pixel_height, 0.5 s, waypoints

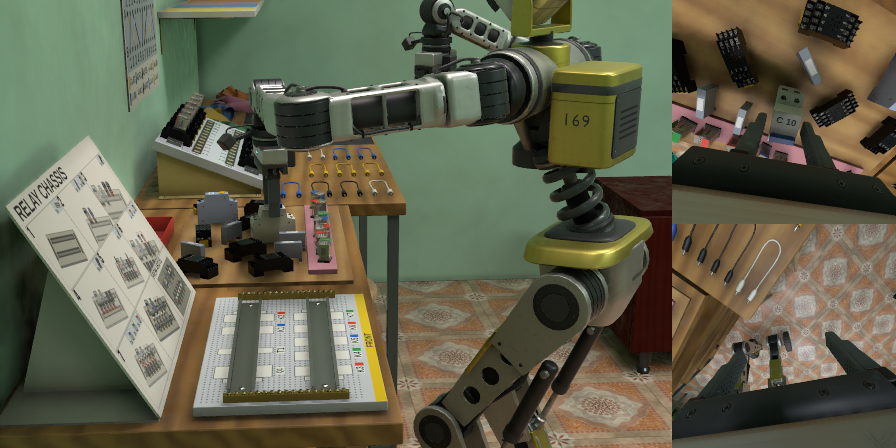R 221 311 2019, 0 100 0, 57 0 82, 110. L -124 439 1624, 0 100 0, -22 0 97, 48. Base. Camera 515, 0 28 96, 100 1 0

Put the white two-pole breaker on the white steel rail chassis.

R434104204 L271213061500500500500 B500500500
